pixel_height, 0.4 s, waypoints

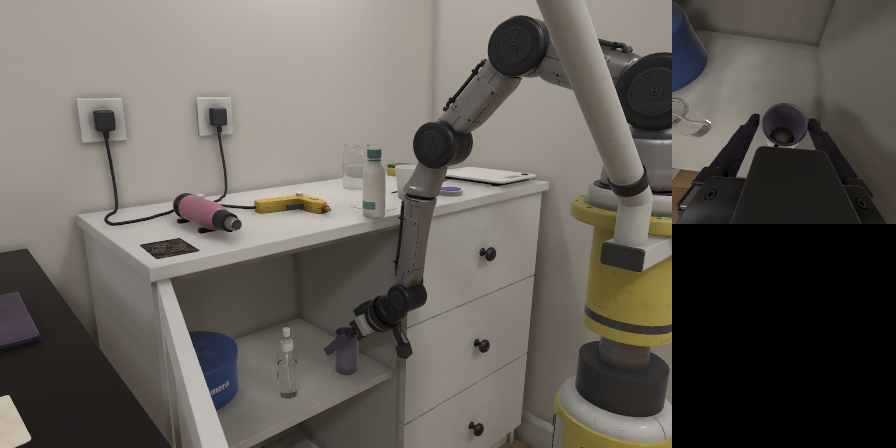R 11 522 996, -49 68 54, 74 0 67, 72. Camera 583, 0 24 97, 100 1 0

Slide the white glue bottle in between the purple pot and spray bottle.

R353342074500500500500
